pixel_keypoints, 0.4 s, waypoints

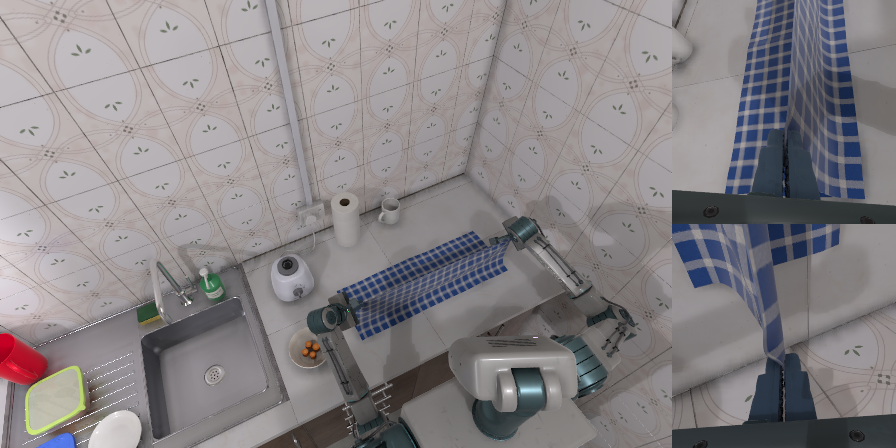R 653 45 1439, 28 12 95, -40 -89 23, 2. L 80 270 1312, 58 -6 81, 40 89 -22, 2. Camera 2236, -8 -63 -77

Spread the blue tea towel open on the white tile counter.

R669504548665518543660508546 L499616549517613549516608549
